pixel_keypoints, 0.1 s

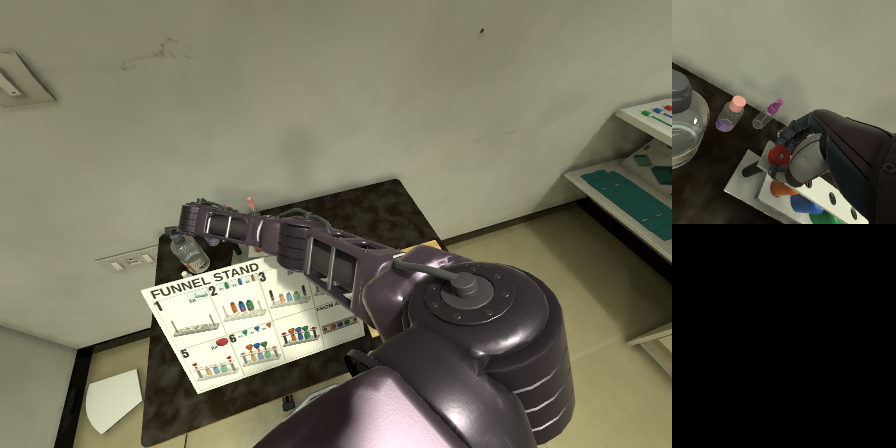R -309 22 756, -1 61 79, -4 -79 61, 22, tips 11 22 104, 20 56 105, 5 57 105, -8 34 48, -18 35 43. Base. Head -42 52. Camera 741, 0 -61 -79

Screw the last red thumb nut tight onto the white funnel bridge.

R375469499389516506393504494t500501500i500500500r500500500l500500500 B500500500 E500500
